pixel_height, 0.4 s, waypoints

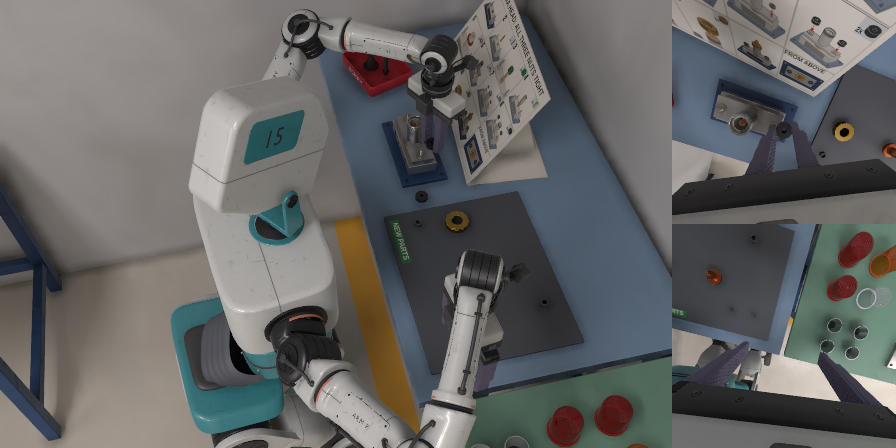R 173 1252 631, 0 100 0, 32 0 -95, 128. L 160 1319 1188, 0 100 0, 64 0 -76, 27. Base. Camera 1425, -4 81 59, 100 4 0

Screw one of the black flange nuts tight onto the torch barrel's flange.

R464349173 L417106137500453500473 B500500500
